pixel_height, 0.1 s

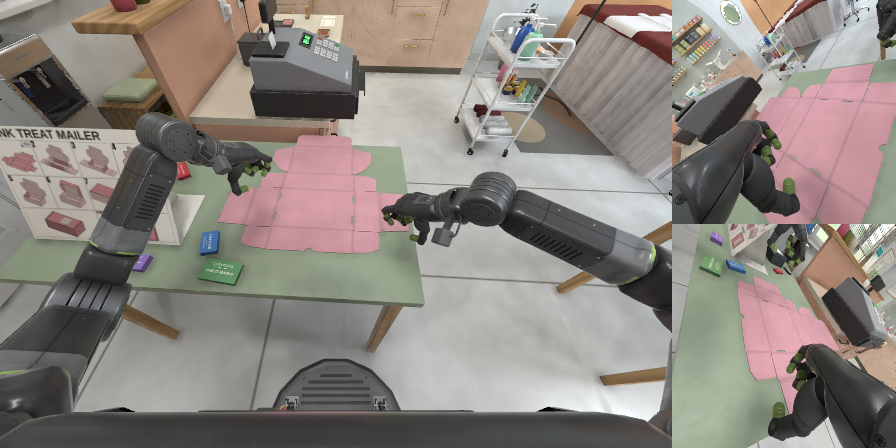R 158 500 351, -4 100 3, -74 -5 68, 29, tips 16 17 108, 16 78 111, 6 44 74, -10 40 66, -22 39 60. L -199 438 455, 5 100 4, -60 6 -80, 29, tips 16 -17 108, 16 -78 110, 6 -44 74, -10 -40 66, -21 -39 59. Base. Head 0 52. Camera 601, 0 80 60, 100 0 0

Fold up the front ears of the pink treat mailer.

R391230084502494502495t500505499i501494497m500500499r500500499l501500499 L249197124501519499496t500496499i501505497m500500499r500500499l500500499 B500500500 E500500
